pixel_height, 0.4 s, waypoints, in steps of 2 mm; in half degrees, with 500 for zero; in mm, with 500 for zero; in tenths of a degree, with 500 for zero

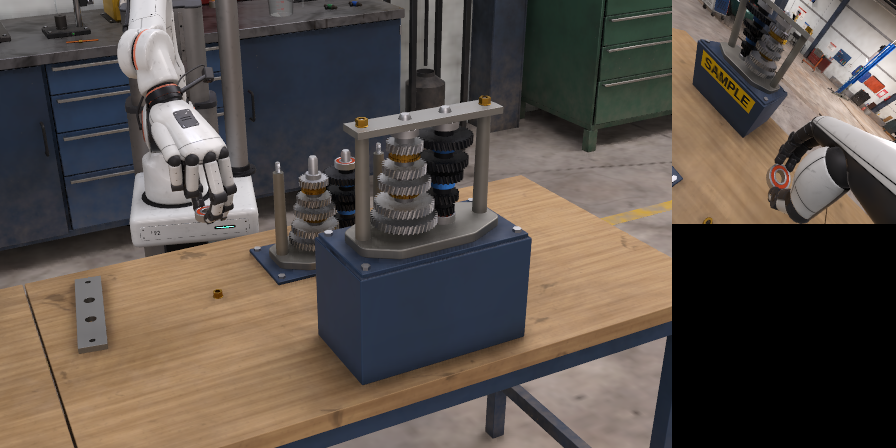R -246 643 1452, 0 100 -2, 62 -1 -79, 37, tips 21 36 176, 34 94 178, 8 94 178, -14 61 79, -31 59 72. Base. Camera 1676, -1 43 91, 100 2 0

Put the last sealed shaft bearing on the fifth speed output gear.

R248157537502468501485t502525493i498486496m500487495r500500500l501500500 B500500500
